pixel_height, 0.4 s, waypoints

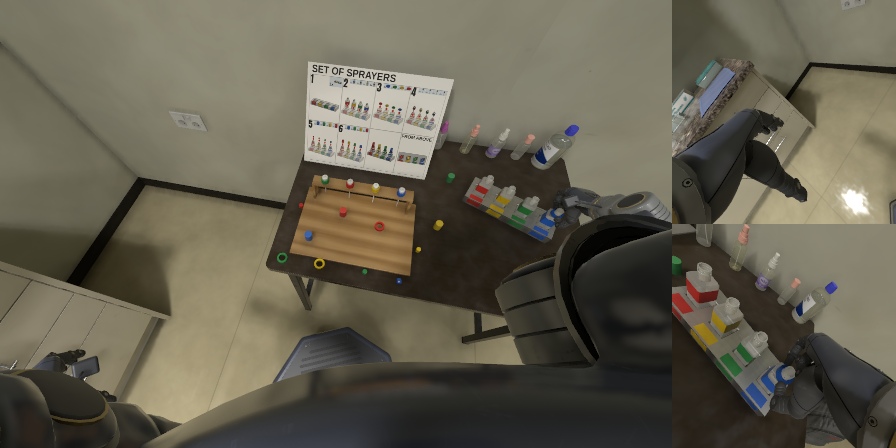R 621 669 388, 1 100 2, 27 -2 96, 16, tips 18 25 107, 18 67 108, 6 45 63, -10 43 56, -22 41 51. L -453 578 -12, 0 100 0, 79 0 -61, 96, tips 15 12 123, 21 -106 124, 4 -106 125, -13 -107 122, -28 -104 102. Base. Camera 743, 0 88 47, 100 0 0

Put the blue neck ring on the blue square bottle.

R554214073500500500515t497489501i498511499m500498508r500498507l500499505 L091377165 B500500500
